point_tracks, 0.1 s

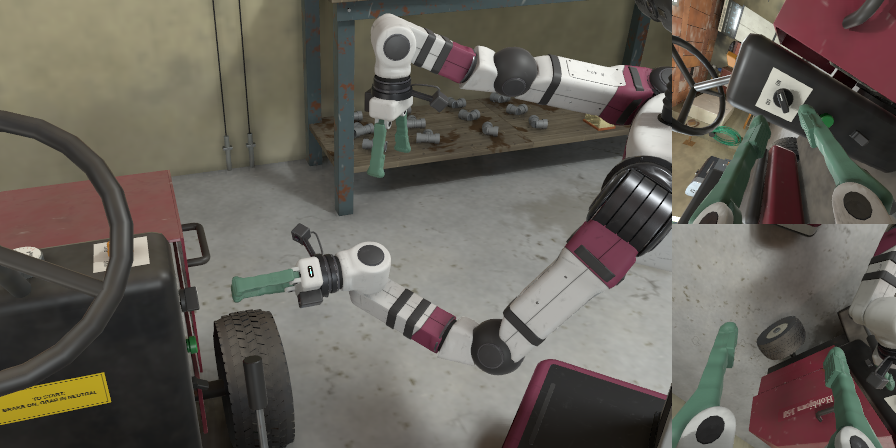R 96 -119 1237, 1 86 52, -48 46 -75, 100. L -147 102 1078, -96 15 -22, -18 28 94, 35. Camera 1345, -1 -86 -52
0: (390.8, 92.9, 1.175)
1: (402.2, 144.1, 1.282)
2: (374.1, 170.0, 1.192)
10: (315.3, 275.0, 1.105)
11: (240.2, 291.2, 1.104)
12: (241.9, 284.3, 1.052)

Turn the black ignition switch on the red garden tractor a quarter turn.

0: (390.8, 92.8, 1.175)
1: (402.2, 144.1, 1.282)
2: (374.0, 169.8, 1.192)
10: (336.2, 271.6, 1.112)
11: (261.6, 287.7, 1.111)
12: (264.5, 280.7, 1.058)
